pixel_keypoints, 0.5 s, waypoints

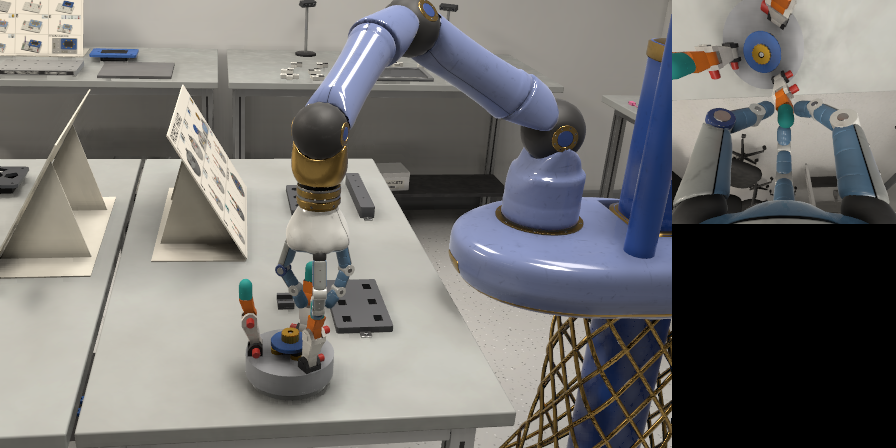R -28 112 1120, -3 93 37, 91 18 -37, 27, tips 0 -21 146, 19 11 146, -18 11 146. Base. Camera 1526, 4 -92 -39

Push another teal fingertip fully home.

R482466489464580490496591488t500498501i500500500m500500500 B500500500
